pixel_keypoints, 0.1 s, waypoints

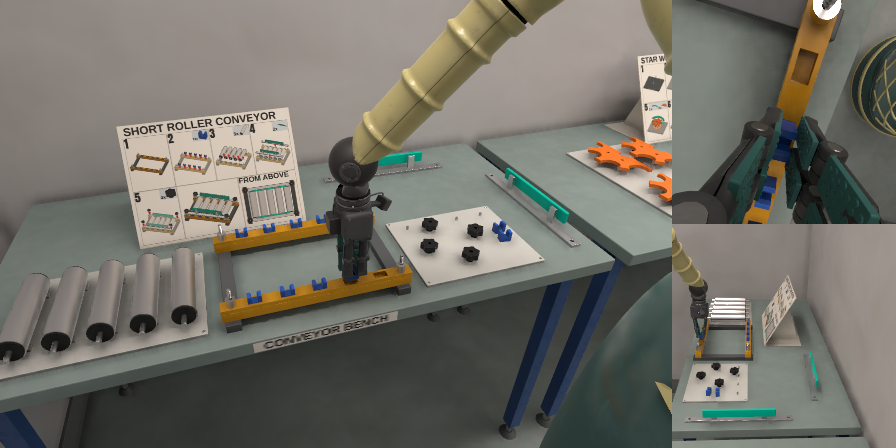R 33 84 903, 2 83 56, 27 54 -80, 15. Base. Camera 659, -2 -83 -56

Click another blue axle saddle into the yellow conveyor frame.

R514488502512558495516567508 B500500500
